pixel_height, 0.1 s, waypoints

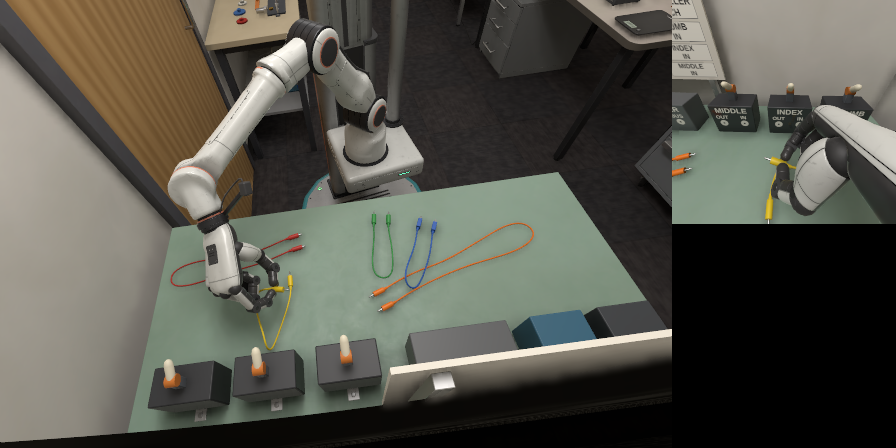R -202 676 285, 54 84 -8, -16 1 -99, 0, tips 25 51 154, 26 78 157, 9 64 89, -14 61 79, -31 59 72. Base. Camera 748, -8 82 56, 100 9 0

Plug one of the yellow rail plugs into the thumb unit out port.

R261297071499531502501t501507497i501493496m500500501r500500501l501499501 B500500500
